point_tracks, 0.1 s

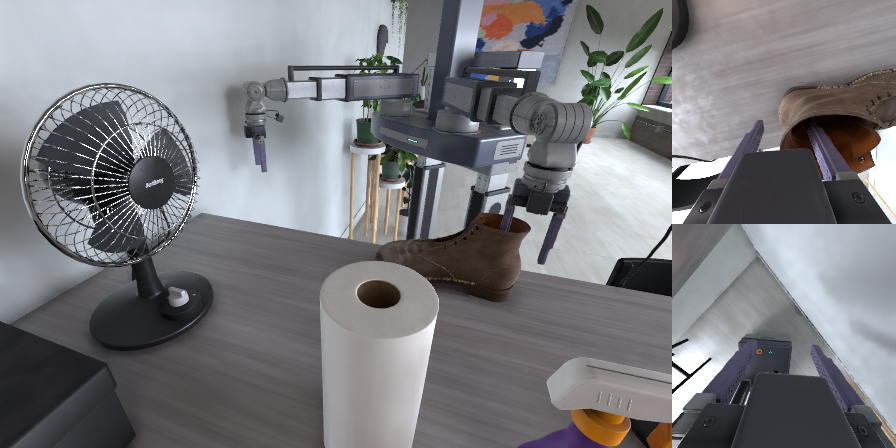R -262 -206 1108, 0 89 46, -43 -42 80, 80. L 354 54 607, 0 89 46, -89 -21 41, 60. Camera 1336, 0 -89 -46
0: (256.1, 128.7, 1.053)
1: (263.4, 167.9, 1.068)
2: (256.6, 160.2, 1.148)
10: (538.3, 193.0, 0.552)
11: (496.9, 246.4, 0.623)
12: (544.0, 256.8, 0.591)

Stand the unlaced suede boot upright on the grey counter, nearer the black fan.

0: (256.1, 128.8, 1.053)
1: (263.4, 168.0, 1.068)
2: (256.6, 160.4, 1.148)
10: (538.0, 193.1, 0.552)
11: (508.0, 249.0, 0.615)
12: (531.5, 254.2, 0.599)
